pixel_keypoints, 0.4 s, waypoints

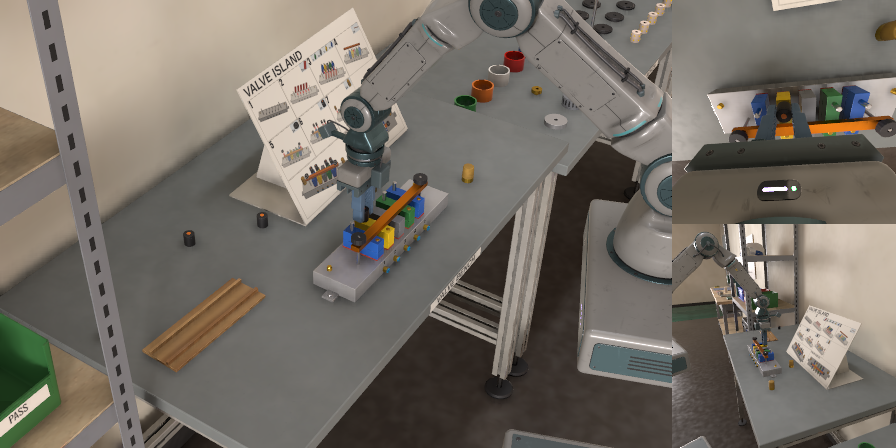R 51 -24 1749, 0 79 62, 56 -51 65, 21. Base. Camera 1148, 0 -79 -62

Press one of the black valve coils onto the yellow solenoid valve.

R527399499518489497535467502 B500500500
